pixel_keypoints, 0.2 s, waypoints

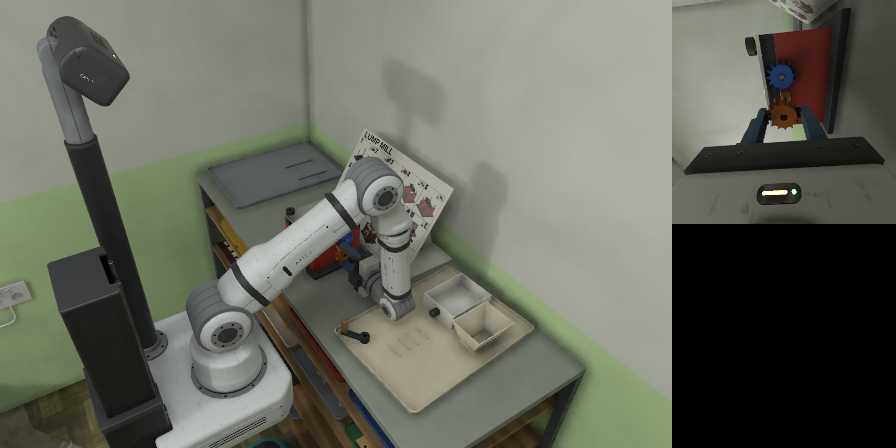R 24 85 1436, -57 -49 66, 0 80 60, 47. Base. Camera 1018, 0 -80 -60

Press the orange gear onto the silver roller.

R531578505505529507504553503 B500500500
